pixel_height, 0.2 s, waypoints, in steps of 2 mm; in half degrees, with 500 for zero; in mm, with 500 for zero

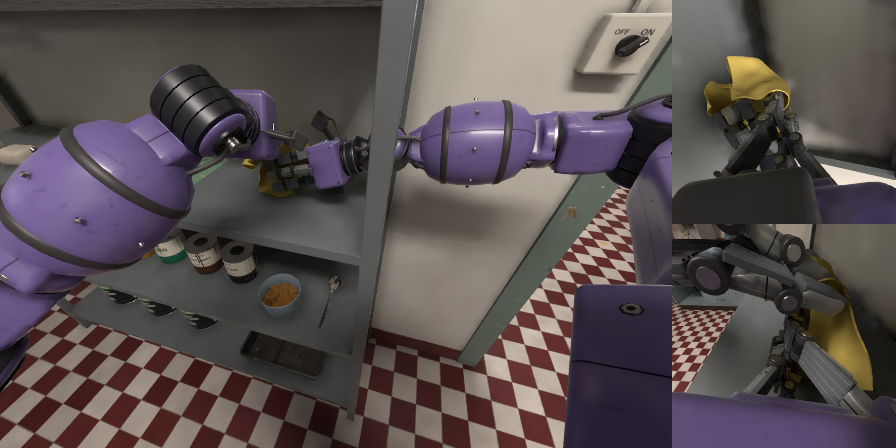R -132 256 488, -92 33 23, 31 20 93, 0. L -123 176 502, 7 41 91, 3 -91 41, 0. Camera 1231, 0 62 78, 100 0 0

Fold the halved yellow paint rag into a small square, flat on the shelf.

R276172487500500500500 L273134528500500500501
